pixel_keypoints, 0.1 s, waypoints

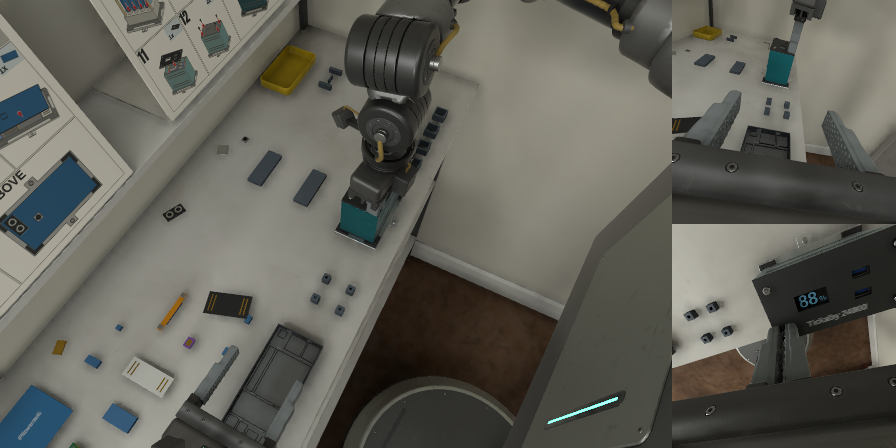R 64 -31 740, -3 50 86, 55 -71 44, 5. L -92 188 586, 45 -68 58, 89 40 -22, 84. Base. Camera 1585, 2 -51 -86

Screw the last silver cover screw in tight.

R548399499534474502544465496 L369858501 B500500500
